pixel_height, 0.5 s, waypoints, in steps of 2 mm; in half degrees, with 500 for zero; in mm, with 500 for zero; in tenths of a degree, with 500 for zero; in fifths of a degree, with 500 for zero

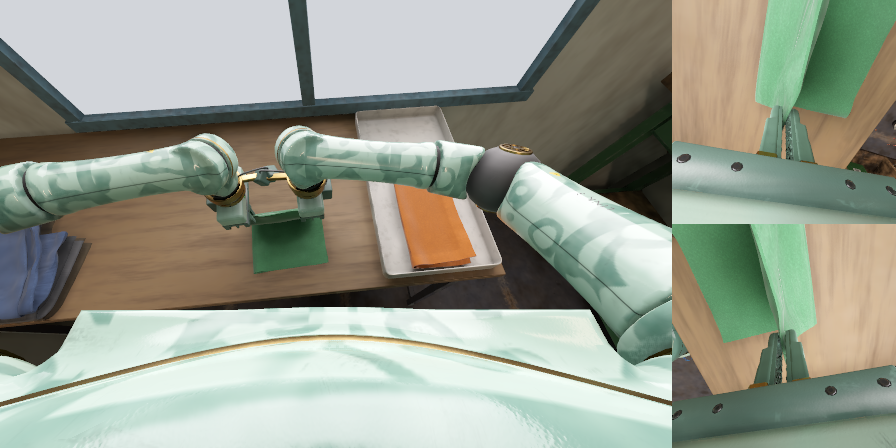R -57 508 282, -3 100 9, -16 -9 98, 7. L -199 508 265, 0 100 9, 16 9 -98, 6. Base. Head 0 64. Camera 1385, 0 90 44, 100 0 0

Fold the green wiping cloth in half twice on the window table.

R311209439499500500499 L249216438499500499499 B500500500
